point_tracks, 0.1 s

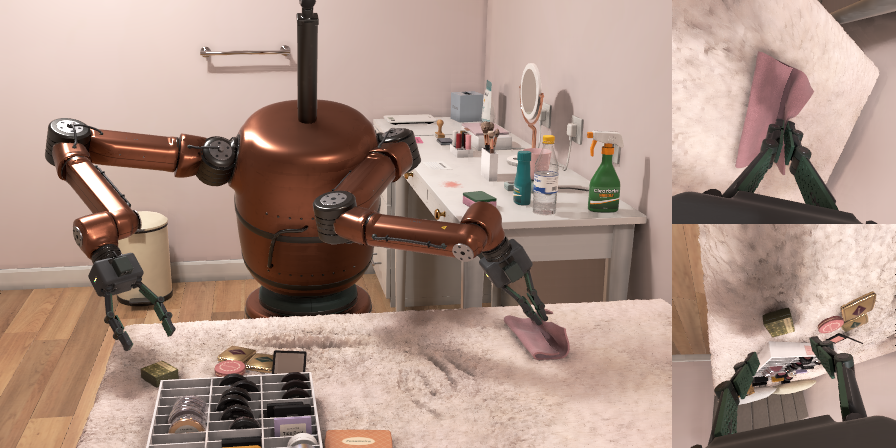R -391 228 1733, 52 79 -32, 73 -20 66, 89. L 455 204 1882, 54 78 32, 83 -56 -5, 4. Camera 807, -1 -96 -29
0: (121.6, 285.6, 1.772)
1: (123.2, 340.6, 1.697)
2: (169.1, 325.4, 1.768)
10: (511.5, 273.3, 1.844)
11: (541.2, 310.6, 1.882)
12: (532.4, 316.5, 1.883)

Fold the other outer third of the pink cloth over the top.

0: (121.5, 285.6, 1.772)
1: (123.2, 340.5, 1.697)
2: (169.0, 325.3, 1.768)
10: (497.8, 279.4, 1.846)
11: (533.1, 311.3, 1.883)
12: (525.9, 317.7, 1.885)
